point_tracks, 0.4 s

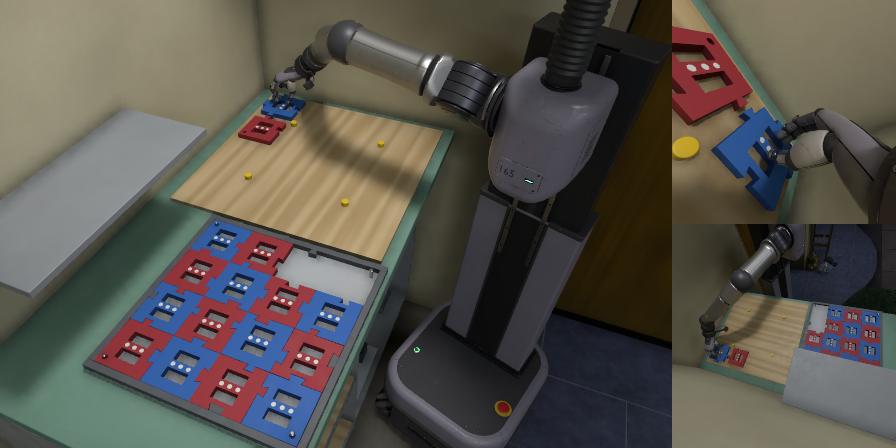R -150 -365 1530, -10 65 76, -94 -31 14, 18, tips 13 31 105, 18 61 105, 4 61 105, -8 34 54. Base. Camera 1655, 0 -73 -69
0: (284.6, 62.5, 1.439)
1: (289.7, 100.2, 1.528)
2: (277.6, 96.7, 1.533)
3: (0.013, 0.031, 0.105)
4: (0.018, 0.061, 0.105)
5: (0.004, 0.061, 0.105)
6: (-0.008, 0.034, 0.054)
base: (0.000, 0.000, 0.000)

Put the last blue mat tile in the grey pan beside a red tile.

0: (284.5, 69.2, 1.451)
1: (289.8, 106.3, 1.539)
2: (277.7, 102.7, 1.545)
3: (0.013, 0.030, 0.105)
6: (-0.008, 0.034, 0.053)
